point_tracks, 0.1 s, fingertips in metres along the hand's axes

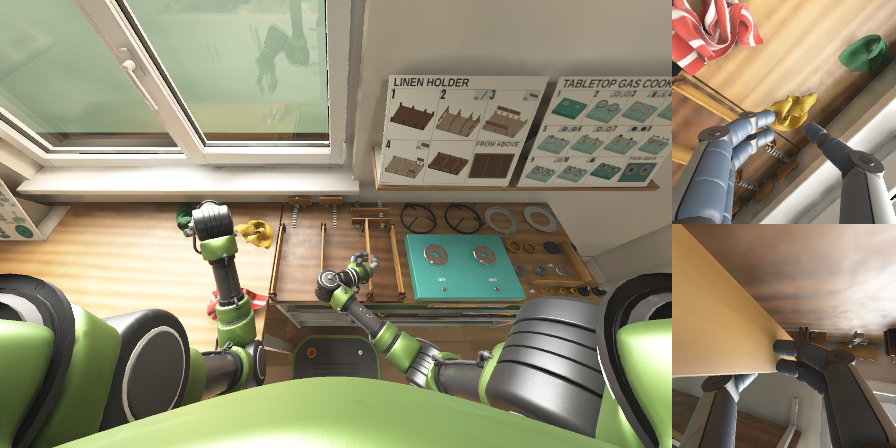R 116 127 861, 33 -31 89, -94 -11 31, 0, tips 0 -18 147, 12 -2 137, -12 -2 137. L -363 19 737, -17 34 93, -61 -77 18, 32, tips 0 31 146, 12 -18 147, -12 -18 146. Base. Head 0 58. Camera 1678, 0 -53 -85
0: (357.7, 271.8, 0.754)
1: (367.8, 256.4, 0.858)
2: (362.7, 255.6, 0.864)
3 thumb: (0.000, -0.018, 0.147)
4 index: (0.012, -0.002, 0.137)
5 middle: (-0.012, -0.002, 0.137)
10: (212.2, 215.1, 0.626)
11: (220.6, 222.6, 0.742)
12: (228.8, 234.9, 0.733)
13 thumb: (0.000, 0.031, 0.146)
14 index: (0.012, -0.018, 0.147)
15 middle: (-0.012, -0.018, 0.146)
base: (0.000, 0.000, 0.000)
head: (-0.001, 1.013)

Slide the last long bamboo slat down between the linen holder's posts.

0: (357.7, 272.3, 0.758)
1: (367.8, 256.9, 0.861)
2: (362.7, 256.1, 0.868)
3 thumb: (0.000, 0.007, 0.136)
4 index: (0.012, -0.018, 0.125)
5 middle: (-0.012, -0.018, 0.126)
10: (212.1, 215.2, 0.626)
11: (220.5, 222.7, 0.742)
12: (228.7, 234.9, 0.733)
14 index: (0.012, -0.019, 0.147)
15 middle: (-0.012, -0.018, 0.147)
